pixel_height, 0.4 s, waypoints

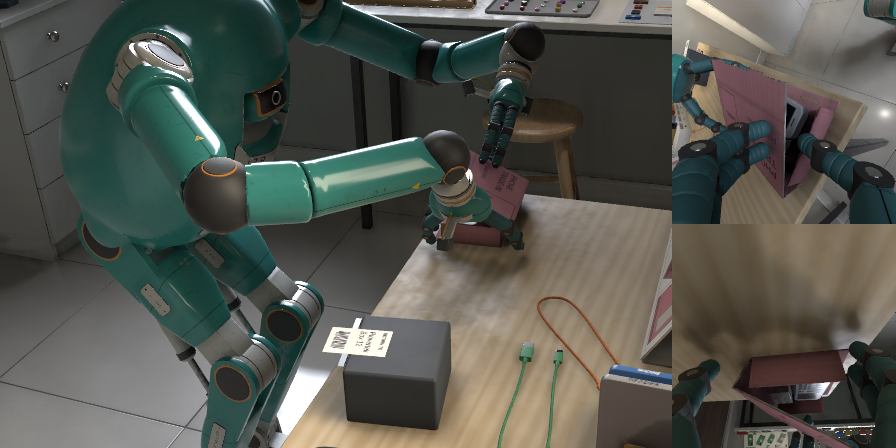R 158 699 1242, 23 82 52, -91 0 41, 119, tips 0 -68 146, 12 67 147, -12 68 147. L 209 660 1431, -36 65 -67, -7 70 71, 24, tips 0 21 145, 12 -20 147, -12 -20 147. Base. Camera 725, -4 47 88, 100 8 0

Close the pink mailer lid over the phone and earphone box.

R472235027500500500501t500501500i500500500m500500500 L484165054493500484499t500500500i500502499m500500500 B500500500
